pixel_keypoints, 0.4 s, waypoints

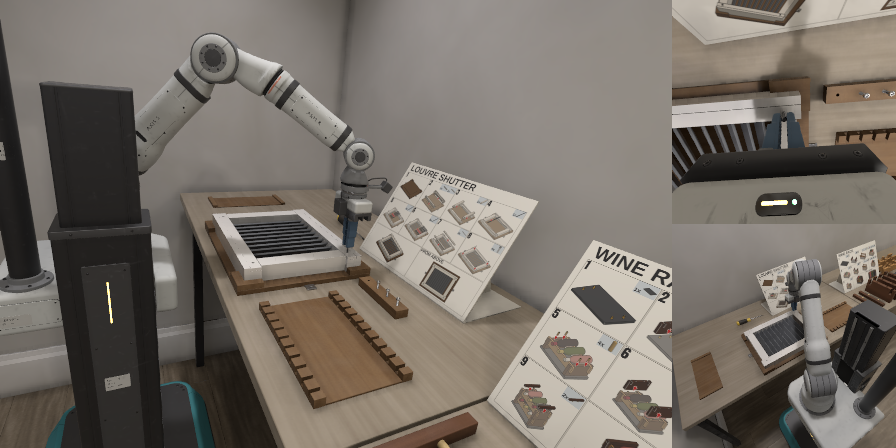R 32 45 1002, -10 94 33, 44 34 -83, 8. Base. Camera 445, 9 -94 -32

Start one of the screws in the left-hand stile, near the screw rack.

R517461504510526499513530506 B500500500
